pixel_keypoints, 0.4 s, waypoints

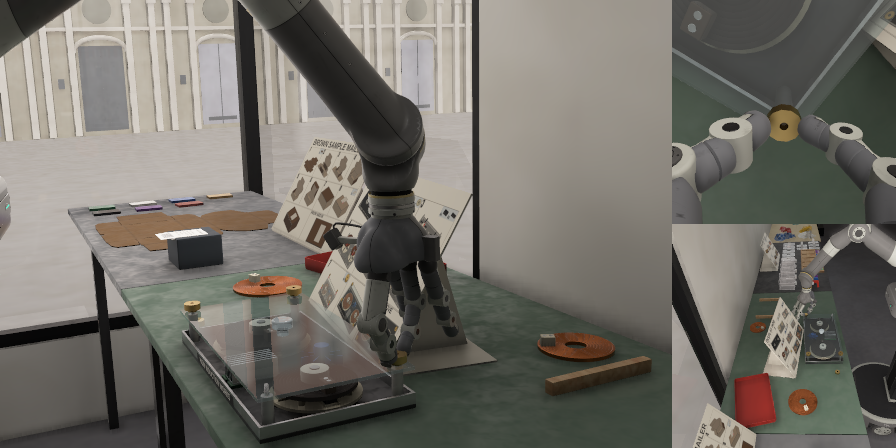R 80 160 1023, 5 98 19, 57 -18 80, 19, tips 0 -22 175, 30 94 176, 0 20 178, -30 102 174. Base. Camera 1292, -4 -98 -19

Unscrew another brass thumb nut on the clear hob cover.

R556547500561681506556674494t500506498i500500500m500488496r500506495 B500500500
